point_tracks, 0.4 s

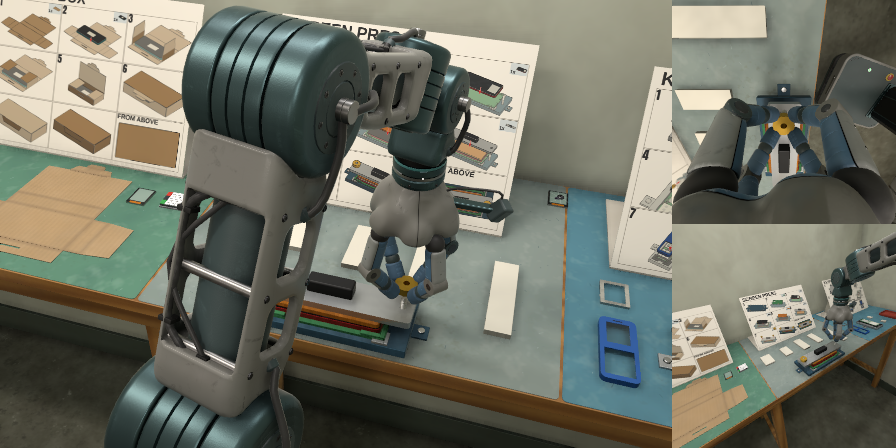R 90 74 840, -2 80 60, -88 27 -39, 23, tips 0 -22 156, 21 0 156, 0 20 156, -21 0 156. Camera 647, 2 -80 -60
0: (413.8, 204.3, 0.768)
1: (419.3, 276.0, 0.848)
2: (391.1, 286.3, 0.832)
3: (0.000, -0.022, 0.156)
4: (0.021, 0.000, 0.156)
5: (0.000, 0.020, 0.156)
6: (-0.021, 0.000, 0.156)

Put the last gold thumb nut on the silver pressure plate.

0: (413.8, 205.6, 0.768)
1: (414.5, 278.9, 0.846)
2: (396.1, 285.6, 0.835)
3: (0.000, -0.015, 0.154)
4: (0.009, 0.001, 0.150)
5: (0.000, 0.011, 0.153)
6: (-0.009, 0.001, 0.150)
